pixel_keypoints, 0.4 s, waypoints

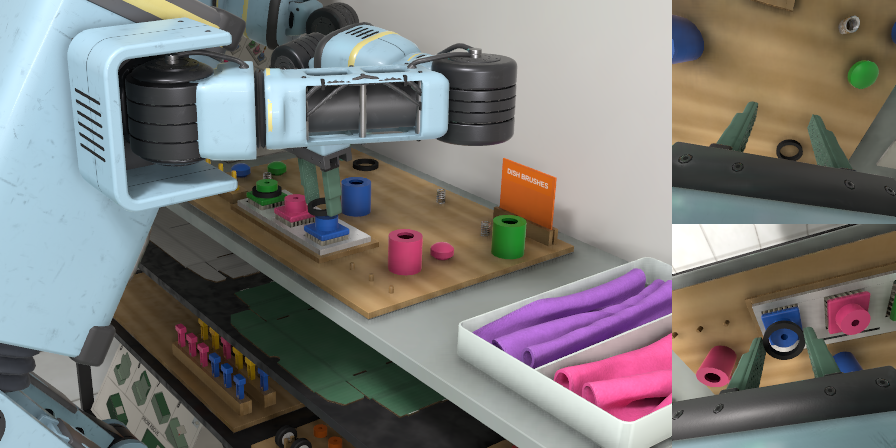R -19 -34 1462, 11 89 45, -57 -31 76, 46. L -5 -131 1731, 0 93 38, -56 -31 76, 60. Base. Camera 612, 0 -92 -38

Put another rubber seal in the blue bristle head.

R476353501498477502475458500 L524286539511375538537393539 B500500500
